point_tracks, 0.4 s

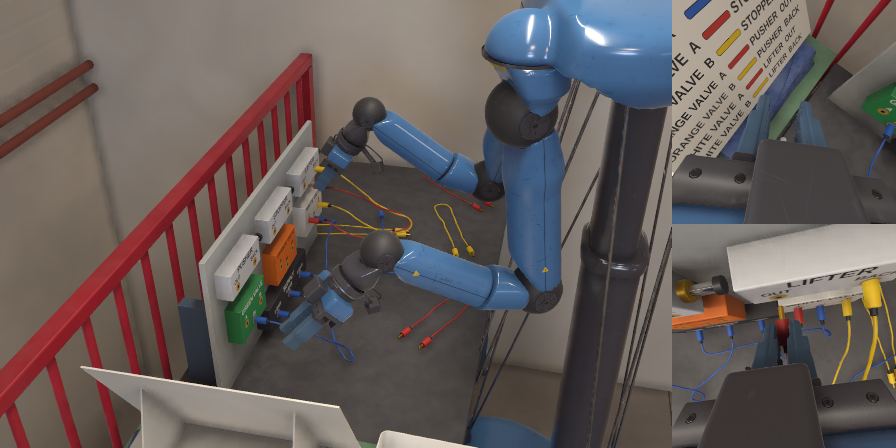R -34 -98 1834, -48 66 58, 27 -52 81, 12. L -80 197 1364, -70 67 24, -21 -51 83, 28. Base. Camera 1157, -3 -85 -53
0: (345.5, 146.2, 1.765)
1: (319.0, 185.3, 1.821)
2: (322.8, 178.9, 1.847)
10: (337.8, 289.9, 1.335)
11: (288.1, 325.3, 1.384)
12: (292.4, 342.3, 1.344)
base: (0.000, 0.000, 0.000)

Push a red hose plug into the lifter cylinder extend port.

0: (343.5, 146.5, 1.770)
1: (317.5, 184.6, 1.829)
2: (319.7, 180.7, 1.846)
10: (337.8, 289.9, 1.335)
11: (288.2, 325.3, 1.384)
12: (292.5, 342.3, 1.344)
